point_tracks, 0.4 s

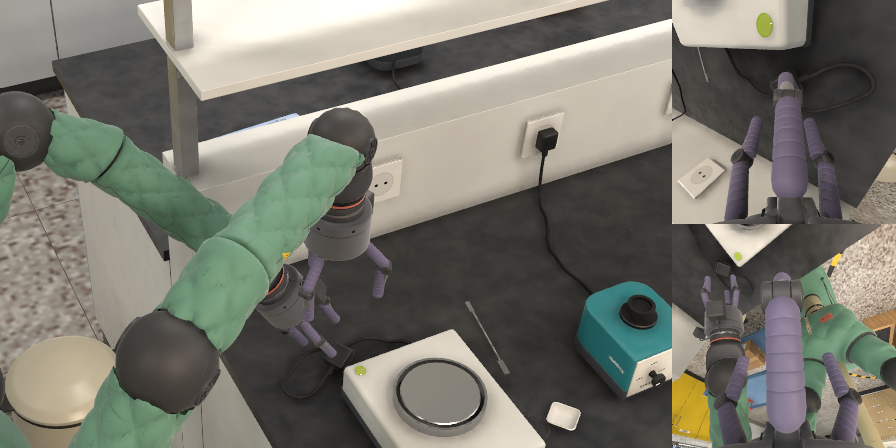R -4 89 1448, -4 76 65, 46 59 -66, 102. L -22 173 1737, 48 56 68, -51 80 -30, 57. Camera 1351, 4 -76 -65
0: (336.4, 221.2, 1.370)
1: (311.1, 262.5, 1.489)
2: (354.3, 322.4, 1.408)
10: (281.2, 294.6, 1.655)
11: (307.6, 355.6, 1.725)
12: (333.4, 314.1, 1.748)

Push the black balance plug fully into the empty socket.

0: (336.4, 221.2, 1.370)
1: (311.2, 262.4, 1.489)
2: (354.5, 322.4, 1.408)
10: (282.9, 298.2, 1.661)
11: (309.8, 357.8, 1.731)
12: (334.1, 318.6, 1.753)
